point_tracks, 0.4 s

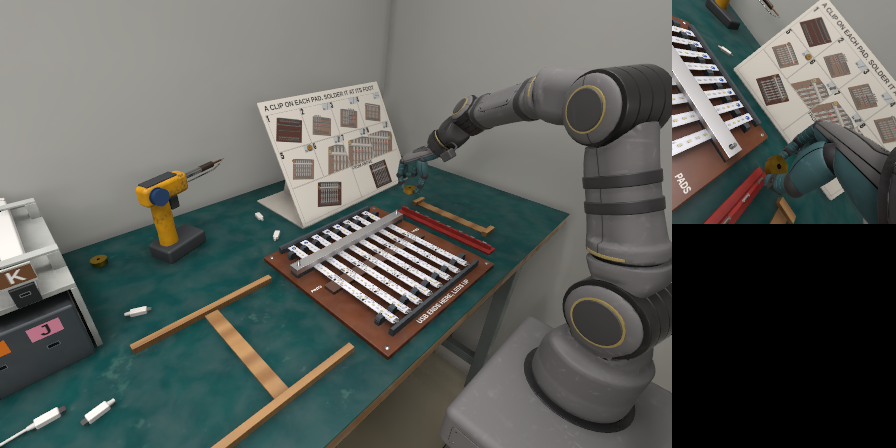R 180 -89 879, -2 85 53, -82 -32 48, 13, tips 13 22 105, 12 57 105, 5 38 53. Base. Camera 450, 2 -85 -52
0: (415.8, 138.3, 0.816)
1: (415.5, 188.3, 0.871)
2: (403.0, 184.7, 0.887)
3: (0.013, 0.022, 0.105)
4: (0.012, 0.057, 0.105)
5: (0.005, 0.038, 0.053)
base: (0.000, 0.000, 0.000)

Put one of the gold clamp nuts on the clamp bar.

0: (402.9, 151.8, 0.787)
1: (400.9, 201.8, 0.845)
2: (392.7, 199.9, 0.853)
3: (0.014, 0.035, 0.102)
4: (0.014, 0.045, 0.102)
